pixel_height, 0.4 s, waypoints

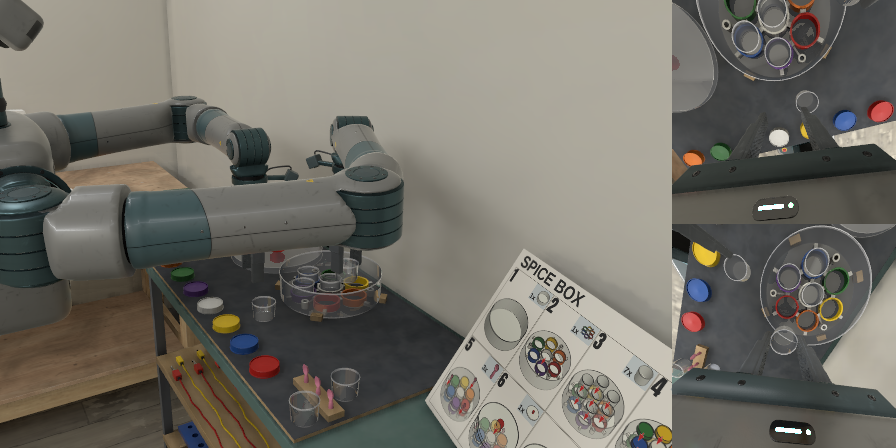R 33 516 1148, -1 100 -1, 67 1 75, 46. L -160 550 1179, 0 100 1, 40 1 -92, 62. Base. Camera 646, 1 35 94, 100 -2 0

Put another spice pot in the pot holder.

R351271081501489499489 L249270095499500501500 B500500500
